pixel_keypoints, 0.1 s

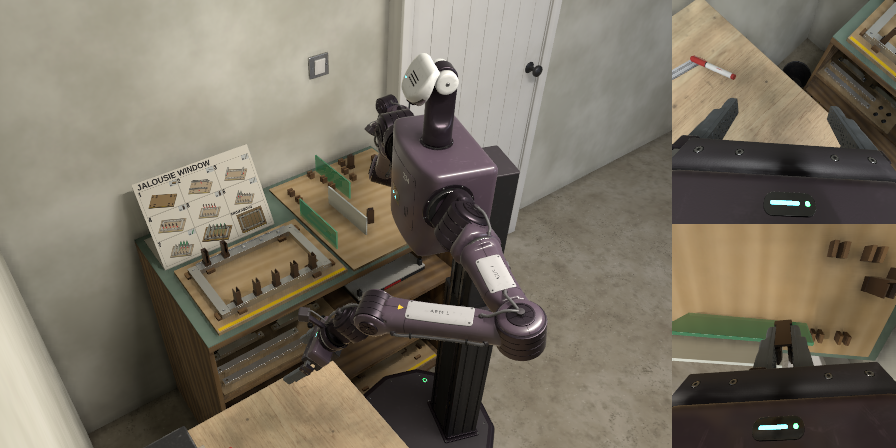R 188 -266 2385, 2 77 63, -72 -43 55, 15. L -89 313 1459, -60 50 62, 27 -61 74, 110. Base. Camera 1425, -2 -78 -63

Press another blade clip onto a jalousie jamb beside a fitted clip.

R549351498549393500545390497 L492669500 B500500500
